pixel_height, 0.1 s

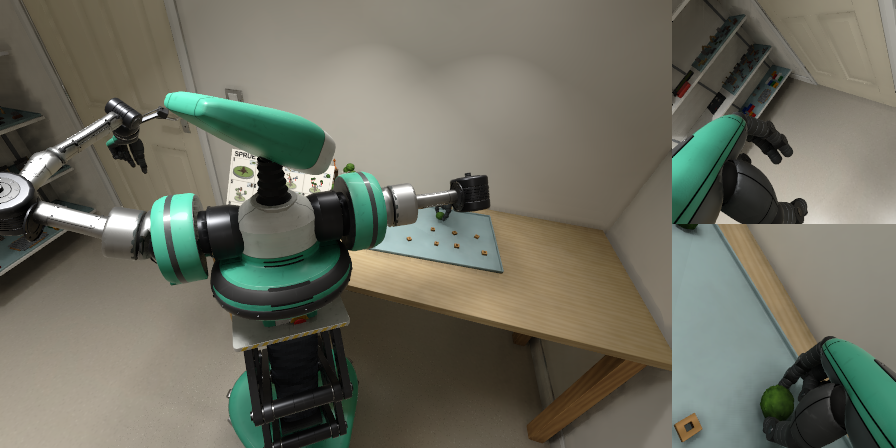R 468 802 1059, 0 100 0, -31 0 95, 19, tips 15 22 124, 15 68 125, 6 44 68, -10 40 60, -21 40 55. L -599 504 879, 0 100 0, 75 0 -66, 45, tips 15 -16 124, 24 -76 125, 6 -77 125, -10 -40 66, -21 -39 59. Base. Camera 835, 2 63 77, 100 -3 0

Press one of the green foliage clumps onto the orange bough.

R435207063500500500485t501507498i501491498m500500497r500501497l500501498 L138165331500500500501t500500500i500500500r500500500l500500500 B500500500
